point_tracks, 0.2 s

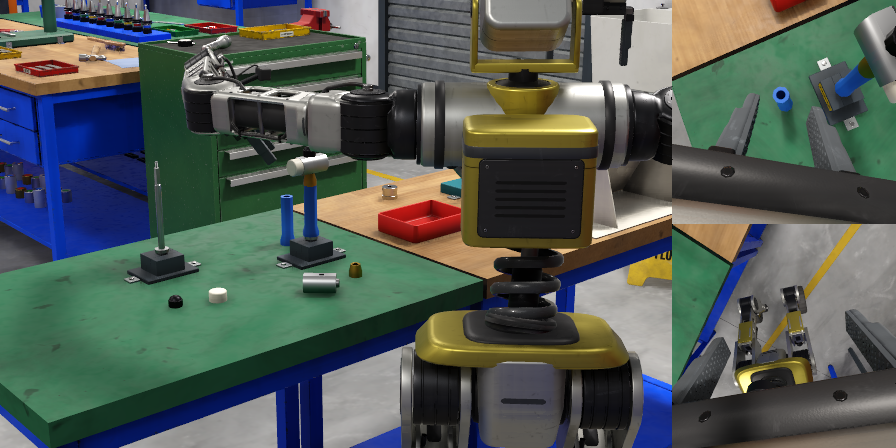R 416 -276 1793, 1 95 30, 100 1 -8, 110. L -132 -142 2107, 54 71 45, 10 48 -87, 46. Base. Camera 689, -1 -95 -30
0: (589.7, -16.7, 1.757)
1: (545.8, 56.9, 1.798)
2: (625.1, 57.0, 1.788)
10: (231.3, 104.0, 2.052)
11: (268.0, 157.7, 2.078)
12: (266.5, 143.5, 2.135)
base: (0.000, 0.000, 0.000)

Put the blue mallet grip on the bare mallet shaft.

0: (589.7, -16.6, 1.757)
1: (545.8, 56.9, 1.798)
2: (625.1, 57.0, 1.788)
10: (233.2, 126.7, 2.071)
11: (276.5, 174.2, 2.097)
12: (268.3, 163.6, 2.156)
